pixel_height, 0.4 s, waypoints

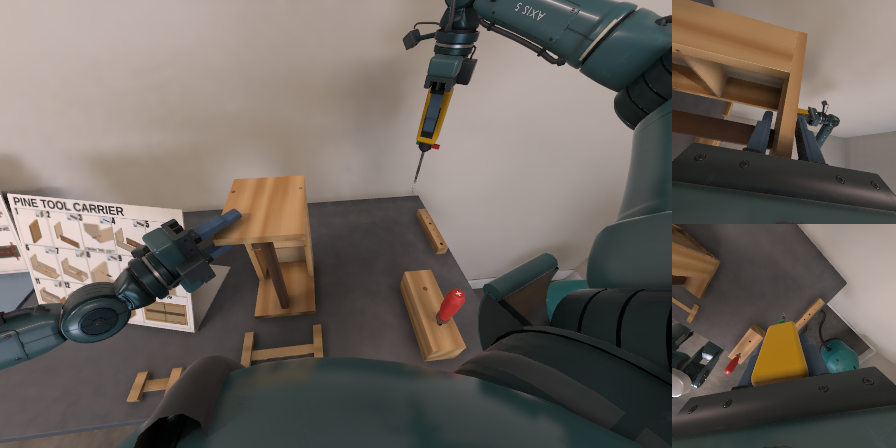R 207 202 516, 0 100 0, 51 0 86, 42. L -178 300 301, 64 0 77, 0 -100 0, 32. Base. Head -26 45. Camera 591, 0 70 71, 100 0 0

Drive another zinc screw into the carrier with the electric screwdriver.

R390077484500460500490 L235224291 E500500
